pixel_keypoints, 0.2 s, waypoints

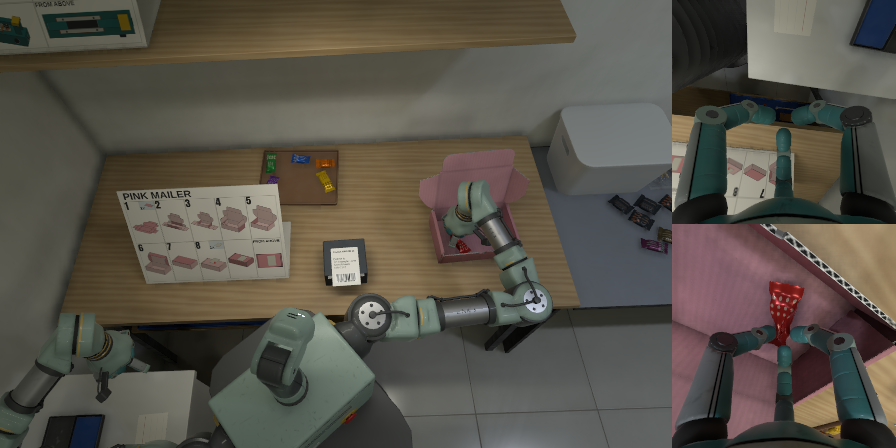R 351 34 1307, 3 43 90, -99 13 -2, 19, tips 0 -19 146, 15 8 145, -13 8 144. L -476 325 1026, 4 50 86, -76 57 -30, 21, tips 0 18 132, 16 -10 133, -16 -9 133. Base. Camera 1192, -4 -50 -86

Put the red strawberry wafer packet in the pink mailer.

R629480471634504474603511473t500476501i523514502m476513502 L271687500289713501303699499t500499500i500500500m499500500 B500500500
